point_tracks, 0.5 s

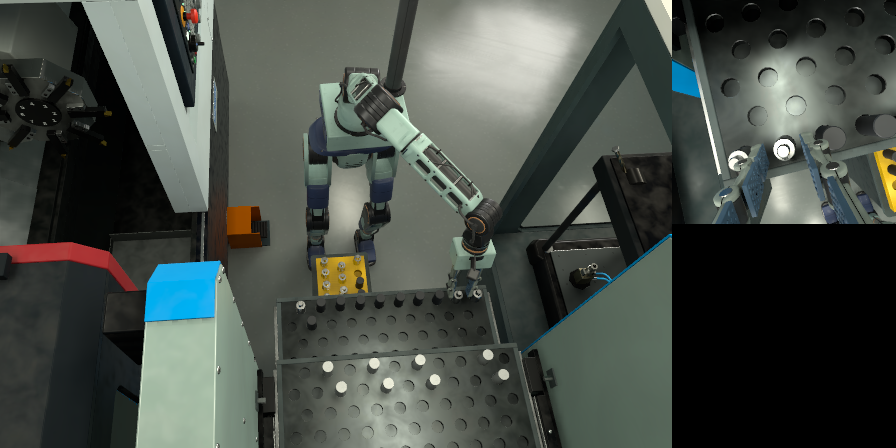R 331 174 1492, -2 68 73, -100 5 -8, 38. Base. Camera 1723, 4 -47 -88
0: (468.5, 260.0, 1.404)
1: (470.3, 287.7, 1.495)
2: (448.9, 289.0, 1.490)
base: (0.000, 0.000, 0.000)

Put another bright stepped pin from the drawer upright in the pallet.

0: (466.0, 264.5, 1.427)
1: (468.1, 291.6, 1.517)
2: (447.0, 293.0, 1.513)
